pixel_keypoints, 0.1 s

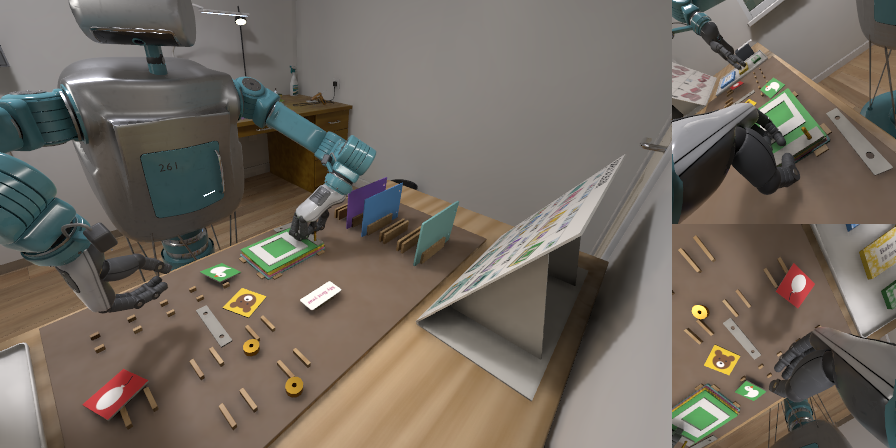R -276 83 476, 40 4 92, -42 90 15, 12, tips 15 33 124, 22 61 125, 4 60 125. L -67 32 728, -15 77 62, 69 -37 62, 7, tips 17 -31 107, 18 -61 108, 6 -45 63. Base. Camera 1230, 4 -86 -52

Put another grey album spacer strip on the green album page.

R232596500327566501321589499t500500500m500499500 L476457500476514503466523497t499505500i499494500m500501503 B500500500
